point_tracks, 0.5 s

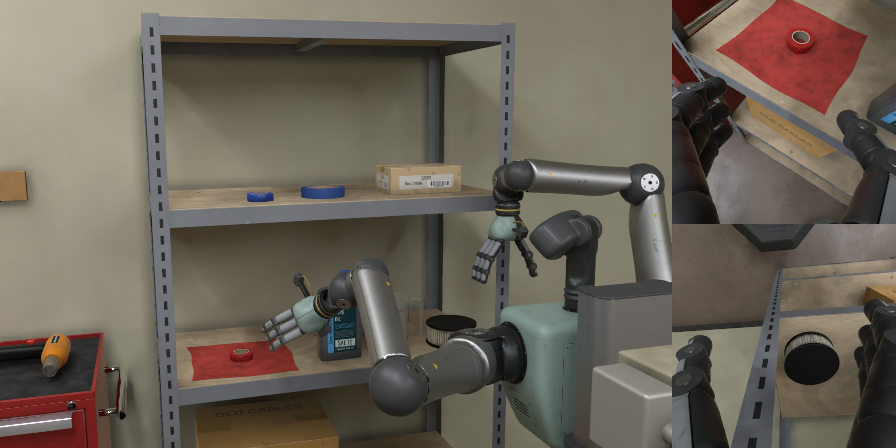R 425 122 1723, 2 99 15, -96 6 -27, 126, tips 0 -75 145, 23 74 147, 0 74 147, -23 74 147. L -109 250 1605, -56 47 68, 72 -14 68, 95, tips 0 57 145, 23 -55 146, 0 -55 146, -23 -55 146. Camera 623, -1 -99 -15
0: (506.4, 224.4, 1.705)
1: (531.4, 269.9, 1.742)
2: (478.9, 274.2, 1.703)
3: (0.000, -0.075, 0.145)
4: (0.023, 0.074, 0.147)
5: (0.000, 0.074, 0.147)
6: (-0.023, 0.074, 0.147)
10: (316.2, 310.6, 1.523)
11: (306.7, 324.8, 1.644)
12: (268.9, 336.9, 1.566)
13: (0.000, 0.057, 0.145)
14: (0.023, -0.055, 0.146)
15: (0.000, -0.055, 0.146)
16: (-0.023, -0.055, 0.146)

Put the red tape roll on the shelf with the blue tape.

0: (506.2, 227.0, 1.706)
1: (531.1, 272.4, 1.744)
2: (478.6, 276.7, 1.705)
10: (316.1, 313.7, 1.524)
11: (306.6, 327.8, 1.645)
12: (268.8, 340.1, 1.566)
13: (0.000, 0.058, 0.145)
